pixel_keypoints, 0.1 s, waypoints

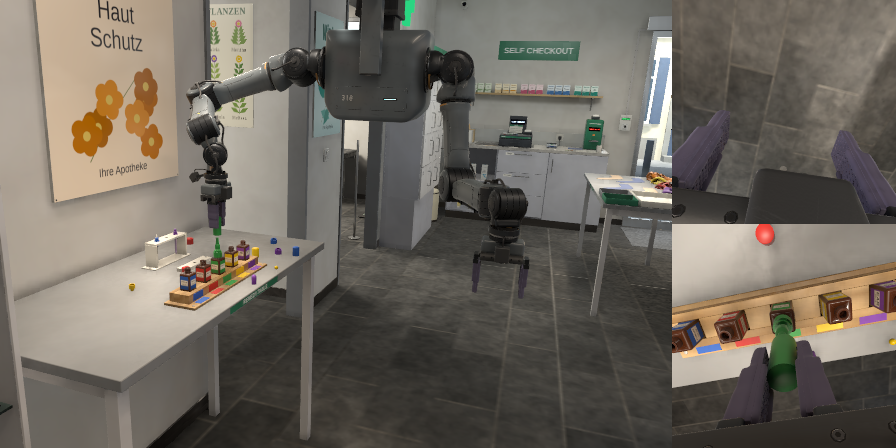R -359 -3 1640, -3 97 24, 35 -22 91, 24. L 385 155 1291, -3 97 24, -96 -10 27, 94. Base. Camera 1473, 3 -97 -24

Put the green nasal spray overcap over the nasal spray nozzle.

R380457504379515511383514497 L665523501635591501684600501 B500500500
